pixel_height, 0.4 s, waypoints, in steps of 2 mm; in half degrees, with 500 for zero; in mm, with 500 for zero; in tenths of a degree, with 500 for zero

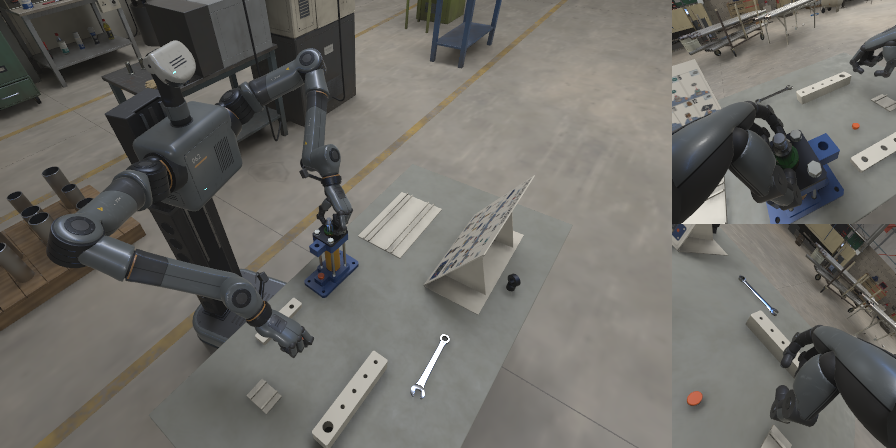R -164 903 472, 0 100 0, 92 0 -40, 14, tips 17 26 108, 26 67 109, 6 44 75, -13 41 67. L -66 838 826, -33 91 -26, -71 -6 70, 27, tips 17 -16 108, 27 -75 109, 6 -44 75, -13 -40 67. Base. Camera 1839, -4 70 71, 100 6 0

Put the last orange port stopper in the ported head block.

R291343468500500500501t500499500i500500500m500500499r500500499 L327211536500500500502t500501499i500498500m500500500r500500500 B500500500
